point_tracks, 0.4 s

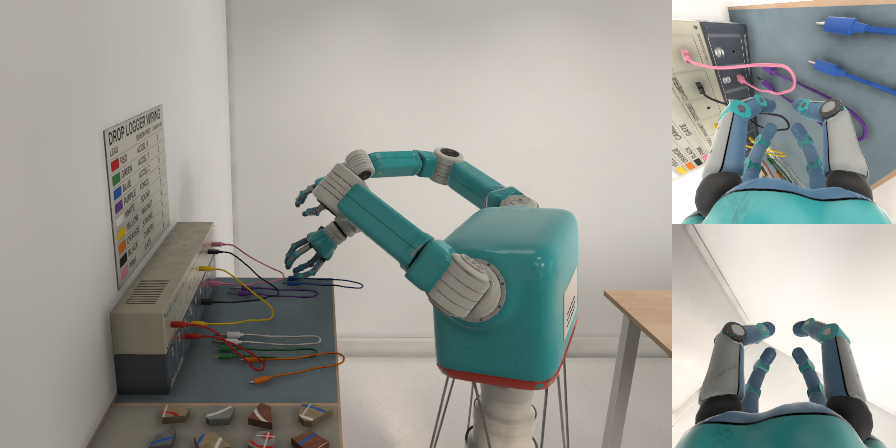R -93 -50 1831, -75 53 40, -21 -76 61, 32, tips 0 -22 123, 22 0 123, 0 23 124, -23 0 123. L -110 112 1612, -77 63 9, 35 30 89, 29, tips 0 22 124, 21 0 123, 0 -21 123, -21 0 124. Base. Camera 650, 2 -96 -29
0: (334.0, 183.2, 1.782)
1: (305.0, 212.7, 1.815)
2: (301.8, 199.4, 1.847)
3: (0.000, -0.022, 0.123)
4: (0.022, 0.000, 0.123)
5: (0.000, 0.023, 0.124)
6: (-0.023, 0.000, 0.123)
10: (328.3, 237.3, 1.601)
11: (296.2, 268.8, 1.634)
12: (288.4, 264.2, 1.590)
13: (0.000, 0.022, 0.124)
14: (0.021, 0.000, 0.123)
15: (0.000, -0.021, 0.123)
16: (-0.021, 0.000, 0.124)
base: (0.000, 0.000, 0.000)

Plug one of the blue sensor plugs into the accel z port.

0: (334.0, 183.2, 1.783)
1: (305.0, 212.7, 1.815)
2: (301.8, 199.5, 1.847)
6: (-0.023, 0.000, 0.124)
10: (327.9, 240.0, 1.622)
11: (297.1, 270.5, 1.662)
12: (287.6, 265.3, 1.616)
13: (0.000, 0.023, 0.124)
14: (0.024, 0.000, 0.123)
15: (0.000, -0.024, 0.123)
16: (-0.023, 0.000, 0.123)
